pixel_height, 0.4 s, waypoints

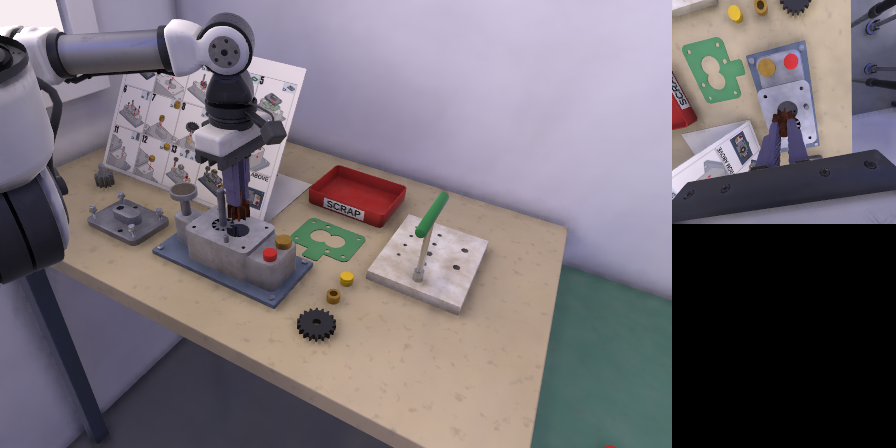R -125 383 600, 1 100 0, -46 1 -89, 11. Base. Camera 517, 4 58 81, 100 -7 0

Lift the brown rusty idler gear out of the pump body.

R266179128500500500489 B500500500
